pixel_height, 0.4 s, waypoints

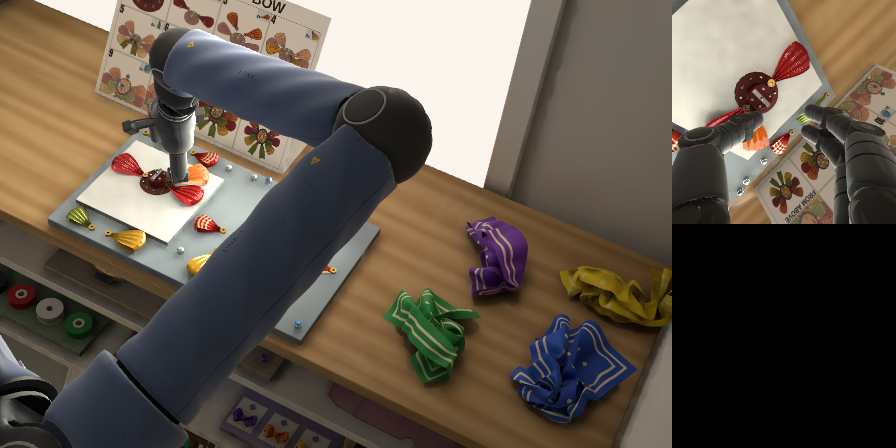R -185 1341 1403, -12 92 38, -29 -40 87, 52, tips 0 -39 177, 15 36 178, -15 35 178. Camera 1416, 6 73 68, 100 -8 0

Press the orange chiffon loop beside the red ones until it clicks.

R169153071500500500498t500501500i500500500m500501499
